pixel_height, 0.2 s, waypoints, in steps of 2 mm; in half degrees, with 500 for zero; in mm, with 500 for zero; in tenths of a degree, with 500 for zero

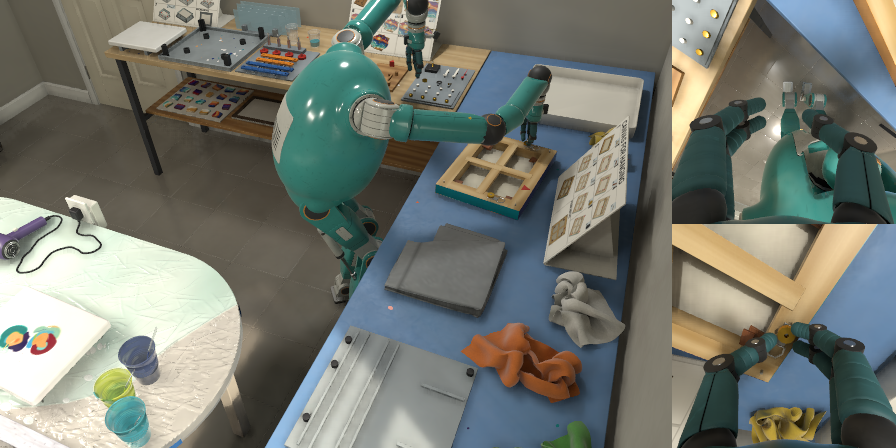R 585 1160 1675, 0 100 -1, 3 1 100, 16, tips 0 -16 145, 12 16 146, -12 17 146. L 214 975 1870, 0 100 1, 18 1 -98, 40, tips 0 29 146, 12 -28 147, -12 -28 147. Base. Camera 2027, -4 67 74, 100 7 0

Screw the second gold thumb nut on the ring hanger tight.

R527139433500444500504t500498500i500502500m500501500 L414069526500500500501t500500500i500500500m500500500 B500500500
